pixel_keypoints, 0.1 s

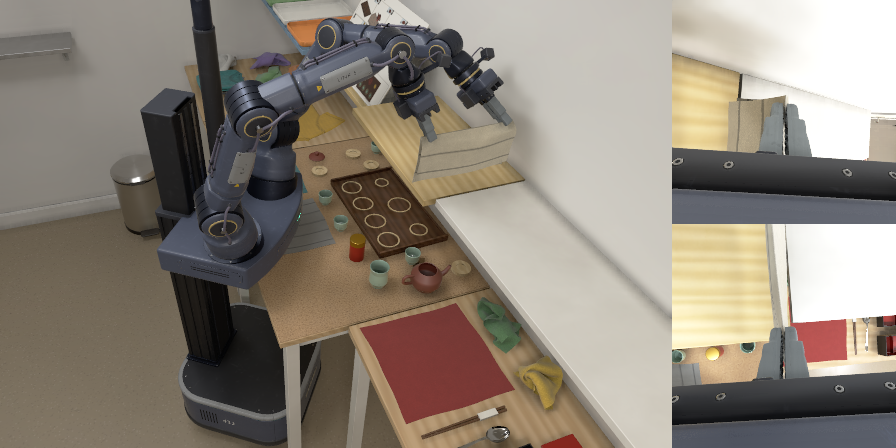R 212 -200 1215, 42 68 59, 34 49 -80, 2. L 401 -246 1282, 66 74 11, 26 -10 -96, 2. Base. Camera 1993, 3 -76 -65

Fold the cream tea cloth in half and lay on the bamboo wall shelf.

R576301501592365499596369503 L637288501670345504666347498 B500500500
